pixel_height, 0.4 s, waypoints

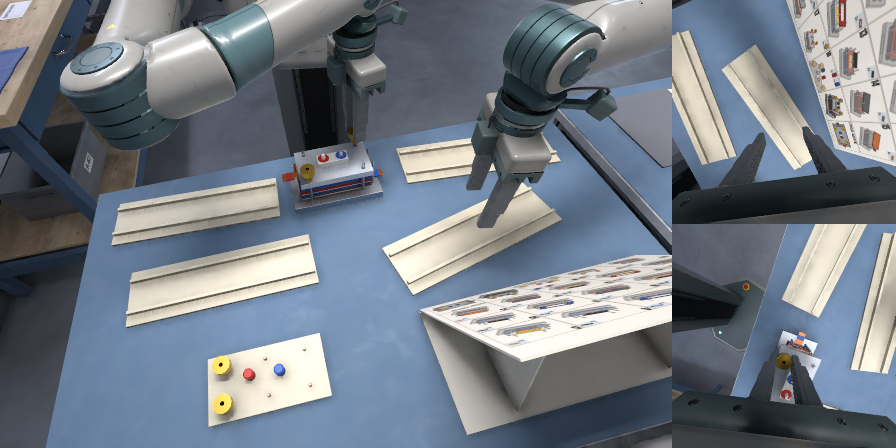R 14 476 554, 0 100 0, 42 0 -91, 25. L 215 474 363, 0 100 0, 1 0 -100, 68. Base. Camera 603, -4 82 57, 100 5 0

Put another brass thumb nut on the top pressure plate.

R354132118500501500475 L480201129 B500500500
